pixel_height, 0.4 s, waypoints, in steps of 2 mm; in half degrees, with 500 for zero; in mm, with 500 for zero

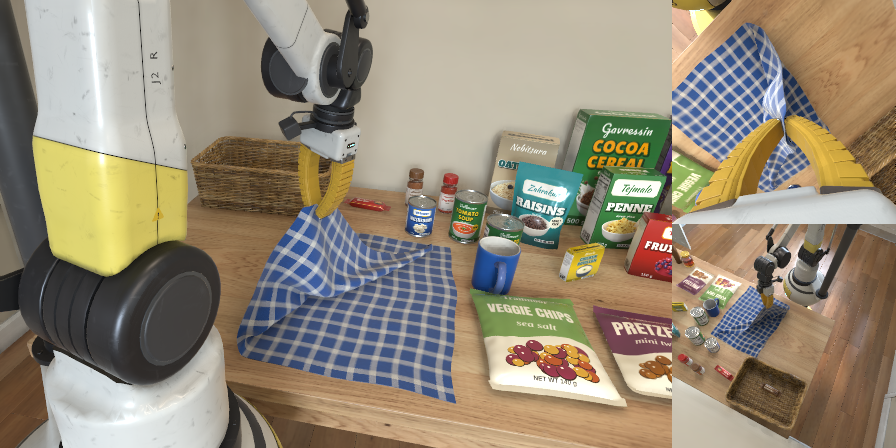R -15 346 717, -10 99 10, -75 -15 64, 3. Camera 1284, 2 46 89, 100 -5 0

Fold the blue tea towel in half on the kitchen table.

R356226472509512508503
